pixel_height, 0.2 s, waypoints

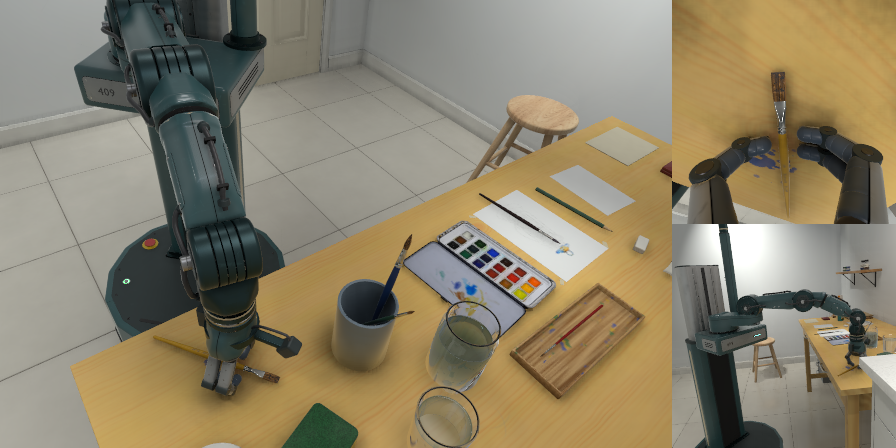R -84 583 335, 0 100 0, -31 0 -95, 22, tips 0 -19 108, 10 18 109, -10 18 109. Camera 582, 6 67 74, 100 -9 0

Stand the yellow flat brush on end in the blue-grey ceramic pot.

R237368000500500499491t500505500i500495500m500495500
